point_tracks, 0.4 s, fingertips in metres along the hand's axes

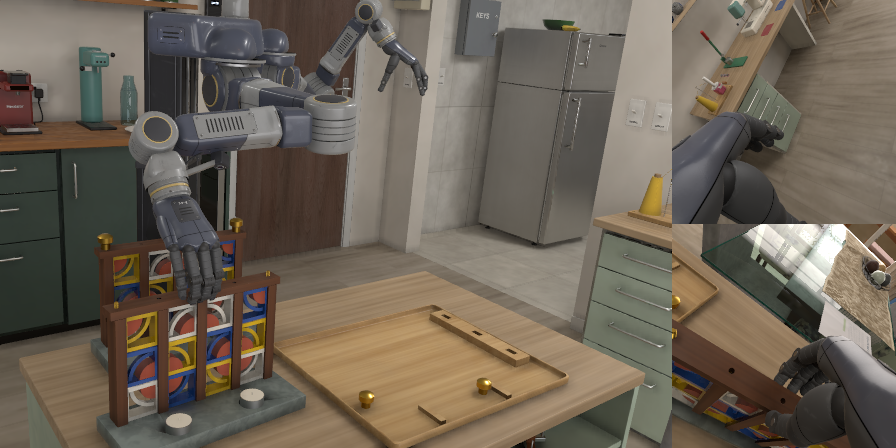R -209 95 1017, -6 94 33, 62 29 -73, 25, tips 15 31 125, 23 71 125, 4 71 124, -12 78 122, -28 79 109. L 188 -383 1904, -8 96 28, -99 -10 6, 96, tips 15 12 123, 21 -106 124, 4 -106 125, -13 -107 122, -28 -104 102. Base. Camera 604, 7 -96 -28
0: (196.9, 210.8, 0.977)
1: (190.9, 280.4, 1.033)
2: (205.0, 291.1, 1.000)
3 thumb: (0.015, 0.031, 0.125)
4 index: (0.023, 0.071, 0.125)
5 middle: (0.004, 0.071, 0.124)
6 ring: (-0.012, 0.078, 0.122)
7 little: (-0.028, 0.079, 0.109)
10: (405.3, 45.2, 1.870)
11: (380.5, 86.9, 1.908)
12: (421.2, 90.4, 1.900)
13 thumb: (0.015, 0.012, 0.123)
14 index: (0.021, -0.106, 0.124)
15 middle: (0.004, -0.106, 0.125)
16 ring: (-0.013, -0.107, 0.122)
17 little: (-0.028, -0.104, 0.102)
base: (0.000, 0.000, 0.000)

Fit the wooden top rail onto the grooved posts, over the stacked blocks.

0: (197.0, 211.2, 0.977)
1: (190.7, 280.5, 1.033)
2: (205.5, 291.7, 0.999)
3 thumb: (0.015, 0.029, 0.125)
4 index: (0.023, 0.073, 0.125)
5 middle: (0.004, 0.074, 0.125)
6 ring: (-0.012, 0.080, 0.122)
7 little: (-0.028, 0.082, 0.109)
10: (405.4, 45.0, 1.870)
11: (380.6, 86.8, 1.907)
12: (421.3, 90.2, 1.900)
